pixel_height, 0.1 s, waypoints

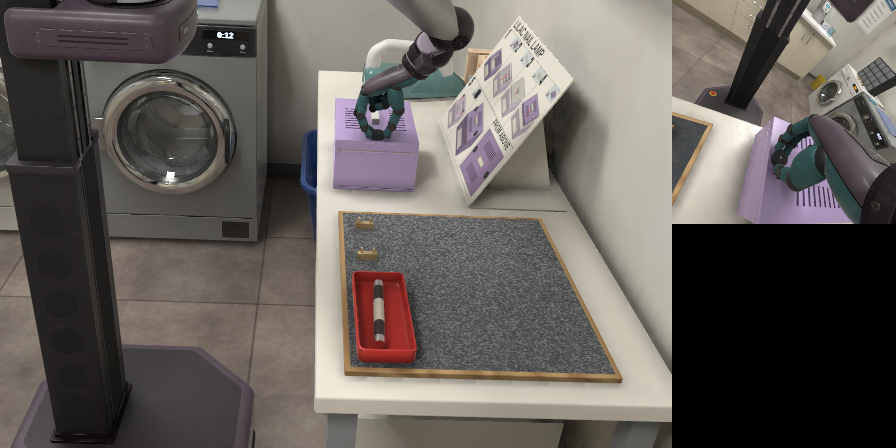R 109 562 1327, 0 100 0, -96 0 28, 17, tips 12 30 124, 24 61 125, 7 62 125, -10 41 57, -21 40 52. Base. Camera 685, 3 50 86, 100 -5 0

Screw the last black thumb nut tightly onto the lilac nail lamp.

R377130123500500500486t499500500i500499500m500499500r500499501l500499501 B500500500
